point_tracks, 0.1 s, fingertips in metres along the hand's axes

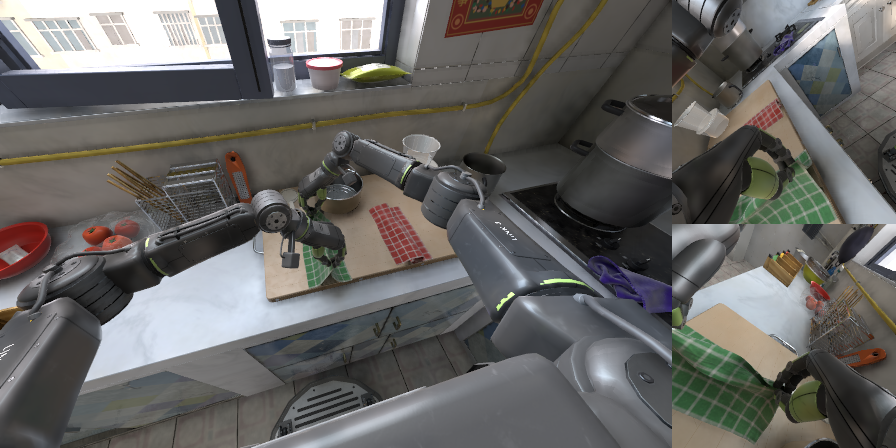R -68 -44 701, 0 67 75, -98 15 -13, 0, tips 20 46 122, 26 59 126, 7 52 123, -10 43 56, -22 42 51. L -17 96 575, 0 67 74, -96 20 -18, 0, tips 19 -44 122, 25 -58 126, 10 -56 125, -10 -43 56, -22 -42 51. Base. Head -15 48. Camera 605, 0 -67 -74
0: (310.1, 177.5, 0.611)
1: (316.4, 208.4, 0.702)
2: (310.1, 209.3, 0.700)
3 thumb: (0.020, 0.046, 0.122)
4 index: (0.026, 0.059, 0.126)
5 middle: (0.007, 0.052, 0.123)
6 ring: (-0.010, 0.043, 0.056)
7 little: (-0.022, 0.042, 0.051)
10: (327.2, 230.5, 0.486)
11: (324.7, 261.4, 0.573)
12: (332.2, 259.7, 0.577)
13 thumb: (0.019, -0.044, 0.122)
14 index: (0.025, -0.058, 0.126)
15 middle: (0.010, -0.056, 0.125)
16 ring: (-0.010, -0.043, 0.056)
17 little: (-0.022, -0.042, 0.051)
base: (0.000, 0.000, 0.000)
head: (-0.262, 0.837)

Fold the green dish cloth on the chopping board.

0: (312.6, 171.7, 0.600)
1: (318.7, 203.9, 0.690)
2: (312.3, 204.8, 0.688)
3 thumb: (0.020, 0.071, 0.108)
4 index: (0.021, 0.040, 0.118)
5 middle: (0.005, 0.040, 0.116)
7 little: (-0.021, 0.042, 0.051)
10: (330.4, 224.3, 0.473)
11: (327.3, 256.9, 0.560)
12: (335.0, 255.1, 0.564)
13 thumb: (0.020, -0.071, 0.108)
14 index: (0.020, -0.039, 0.118)
15 middle: (0.006, -0.041, 0.117)
17 little: (-0.021, -0.041, 0.052)
head: (-0.264, 0.837)
